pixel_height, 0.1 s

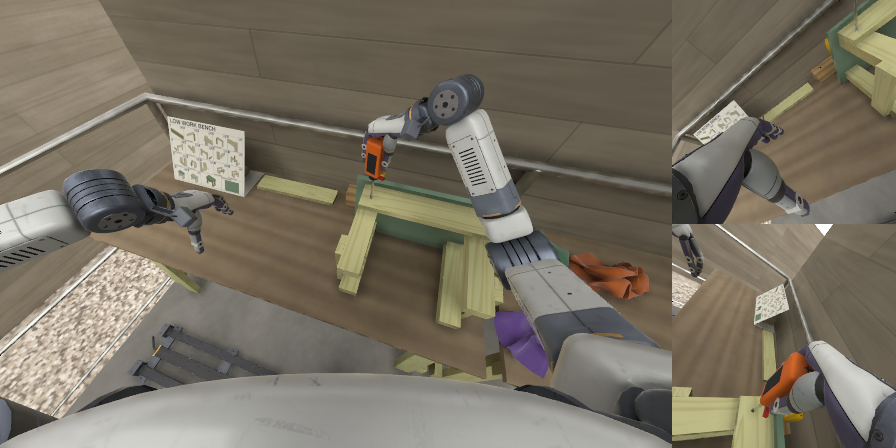R 98 351 484, -11 99 9, -74 -14 66, 37, tips 10 16 128, 20 69 129, -4 69 136, -10 43 56, -22 42 51. L -291 431 326, 0 100 0, -25 0 -97, 96, tips 15 12 123, 21 -106 124, 4 -107 125, -13 -107 121, -28 -104 102. Base. Head 0 52. Camera 786, 0 79 62, 100 0 0

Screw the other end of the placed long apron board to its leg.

R373163420498502500485t503517499i500493499m503487497l501499500 L214227354500500500499t500501499i500500500m500500500l500500500 B500500500 E499500
